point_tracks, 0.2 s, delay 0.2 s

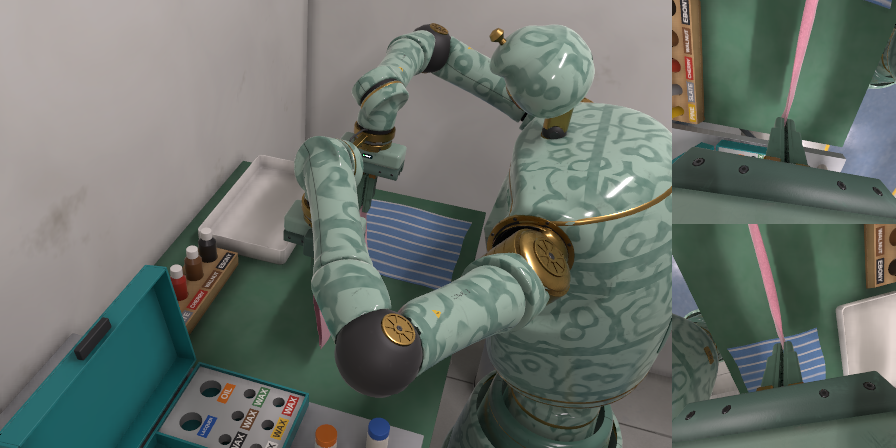R 49 -36 1200, -11 83 54, -94 -27 22, 2. L -22 81 1036, -6 76 65, 94 27 -22, 2. Base. Camera 869, 5 -80 -60
0: (371.6, 142.2, 1.135)
1: (368.2, 204.2, 1.197)
2: (356.4, 201.0, 1.202)
10: (324.6, 215.9, 0.957)
11: (327.6, 277.3, 1.033)
12: (314.2, 273.2, 1.038)
base: (0.000, 0.000, 0.000)

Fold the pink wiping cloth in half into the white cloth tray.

0: (350.9, 114.8, 1.204)
1: (342.8, 173.2, 1.270)
2: (331.5, 169.2, 1.274)
10: (303.9, 179.3, 1.026)
11: (300.6, 237.2, 1.105)
12: (287.8, 232.3, 1.109)
base: (0.000, 0.000, 0.001)
